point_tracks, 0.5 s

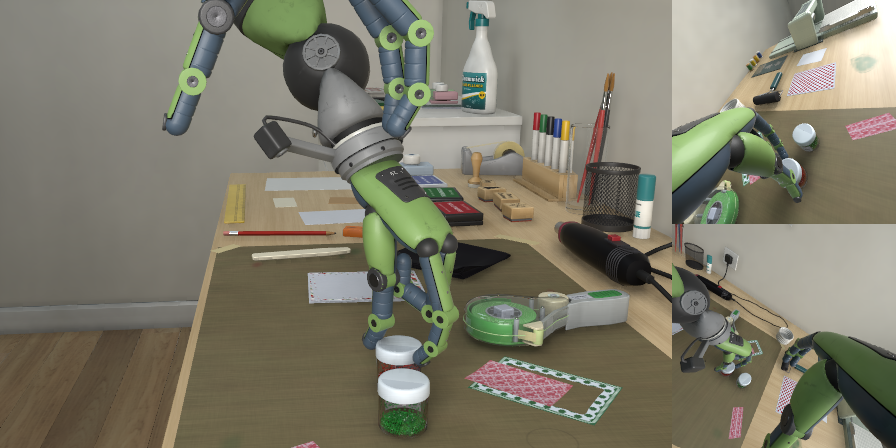R -31 -68 463, 0 97 25, 100 -3 9, 118, tips 15 -28 141, 23 110 144, 6 110 144. L 53 102 634, -2 96 27, -71 -20 67, 25, tips 16 -12 147, 15 -67 143, 6 -37 67. Camera 303, 0 -97 -25
0: (282.3, -88.8, 0.433)
1: (175.5, 116.3, 0.457)
2: (394.0, 113.6, 0.469)
3: (0.015, -0.028, 0.141)
4: (0.023, 0.110, 0.144)
5: (0.006, 0.110, 0.144)
10: (402.6, 206.3, 0.601)
11: (377.4, 332.5, 0.649)
12: (417.0, 348.6, 0.619)
13: (0.016, -0.012, 0.147)
14: (0.015, -0.067, 0.143)
15: (0.006, -0.037, 0.067)

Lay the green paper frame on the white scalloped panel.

0: (282.2, -89.0, 0.433)
1: (175.6, 116.3, 0.457)
2: (394.1, 113.3, 0.469)
10: (418.7, 167.4, 0.593)
11: (388.8, 297.0, 0.643)
12: (436.3, 314.0, 0.608)
13: (0.016, -0.006, 0.146)
14: (0.016, -0.073, 0.144)
15: (0.006, -0.037, 0.068)
